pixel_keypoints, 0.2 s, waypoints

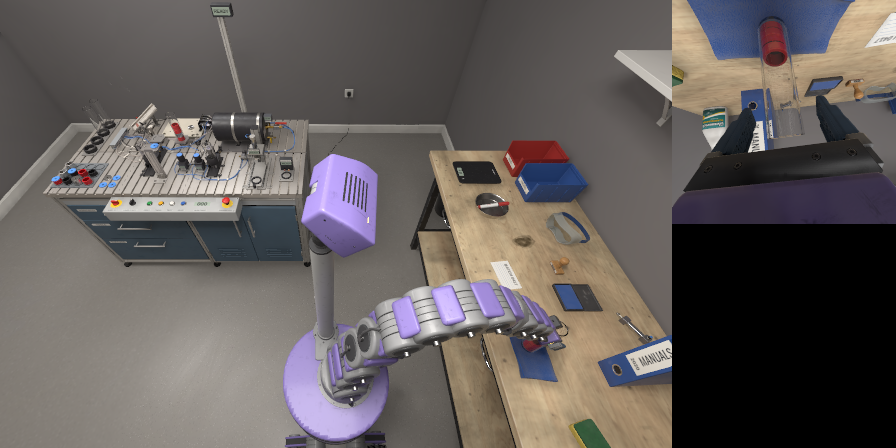R 662 330 931, 69 35 64, -16 -78 60, 85. Base. Camera 1094, 1 -61 -79

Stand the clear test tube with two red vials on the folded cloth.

R699646464721684463698627471 B500500500
